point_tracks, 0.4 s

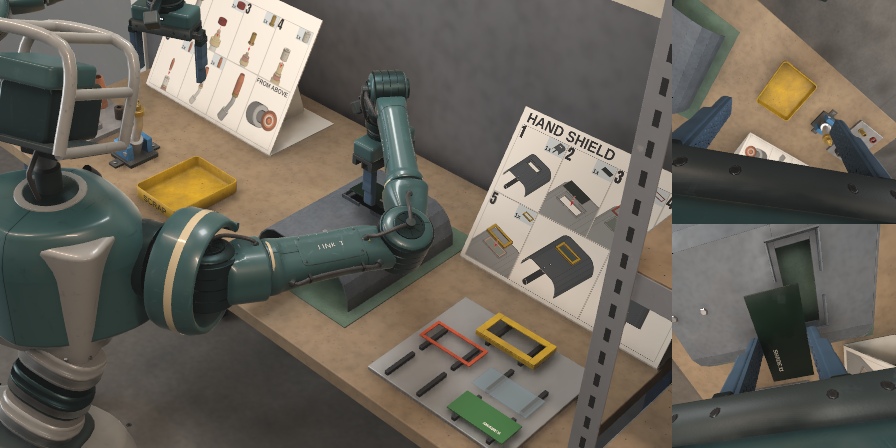R 81 -58 1972, -2 81 59, 71 -40 58, 50. L -292 -274 1938, -3 81 59, -94 -23 27, 110. Base. Camera 2081, 3 -81 -59
0: (383.9, 132.9, 1.901)
1: (367.0, 198.0, 1.951)
2: (393.8, 182.9, 1.992)
10: (164.5, 4.3, 1.867)
11: (136.2, 60.3, 1.956)
12: (202.3, 74.4, 1.921)
base: (0.000, 0.000, 0.000)

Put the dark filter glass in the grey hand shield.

0: (378.0, 132.0, 1.953)
1: (362.4, 194.7, 2.006)
2: (386.9, 180.8, 2.044)
10: (164.4, 4.1, 1.867)
11: (136.2, 60.2, 1.955)
12: (202.3, 74.2, 1.920)
